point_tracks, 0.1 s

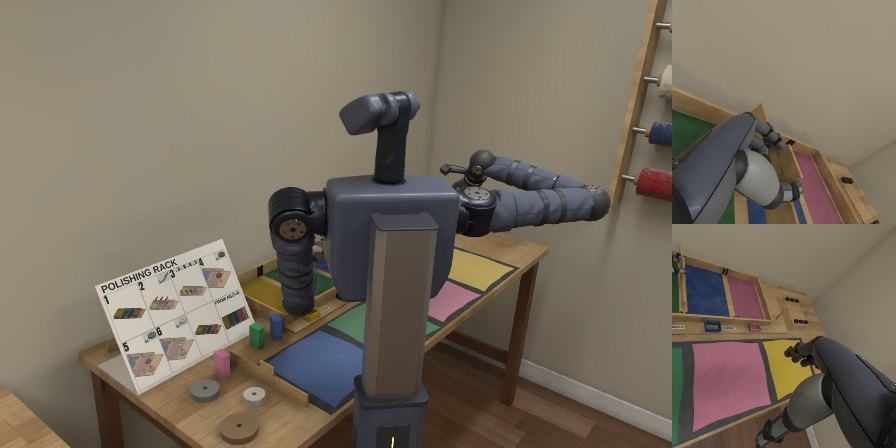R 380 -34 1873, -4 93 38, -14 -38 91, 96, tips 15 -12 123, 21 106 124, 4 106 125, -13 107 122, -28 104 102. L -52 77 2168, 63 -16 76, 77 26 -58, 29, tips 15 -16 124, 15 -75 125, 6 -45 63, -10 -43 56, -22 -42 51. Base. Camera 1009, 4 -93 -38
0: (461.3, 175.2, 1.828)
1: (463.1, 218.9, 1.820)
2: (450.9, 205.4, 1.926)
3: (0.015, -0.012, 0.123)
4: (0.021, 0.106, 0.124)
5: (0.004, 0.106, 0.125)
6: (-0.013, 0.107, 0.122)
7: (-0.028, 0.104, 0.102)
10: (298.4, 250.7, 2.076)
11: (325.9, 246.3, 2.154)
12: (315.6, 242.5, 2.182)
13: (0.015, -0.016, 0.124)
14: (0.015, -0.075, 0.125)
15: (0.006, -0.045, 0.063)
16: (-0.010, -0.043, 0.056)
17: (-0.022, -0.042, 0.051)
base: (0.000, 0.000, 0.000)

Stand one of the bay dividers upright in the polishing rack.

0: (461.3, 175.2, 1.828)
1: (463.1, 218.9, 1.821)
2: (451.0, 205.4, 1.927)
10: (298.6, 251.2, 2.078)
11: (324.5, 245.9, 2.159)
12: (317.4, 243.3, 2.179)
13: (0.016, -0.031, 0.122)
14: (0.017, -0.060, 0.122)
15: (0.006, -0.044, 0.063)
17: (-0.021, -0.042, 0.051)
